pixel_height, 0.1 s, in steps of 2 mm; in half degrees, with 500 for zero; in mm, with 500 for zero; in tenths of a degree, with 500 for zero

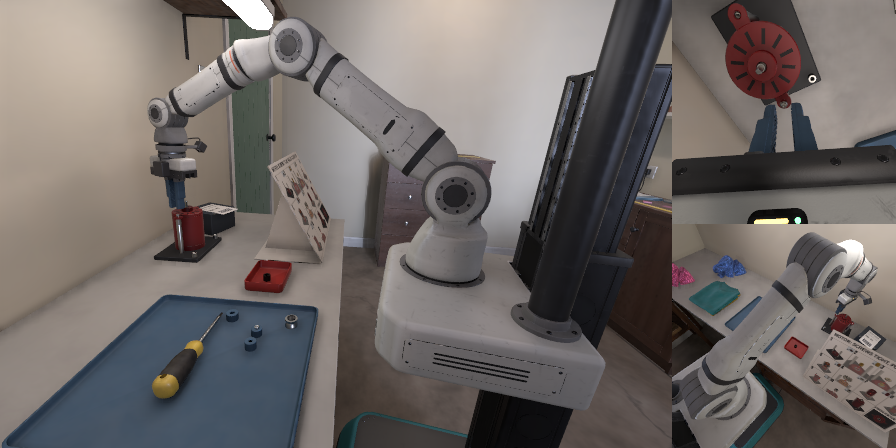R -407 231 800, -1 100 0, 92 1 -40, 15. Base. Camera 1164, 2 31 95, 100 -6 0

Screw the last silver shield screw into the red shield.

R175196475500489500500 B500500500
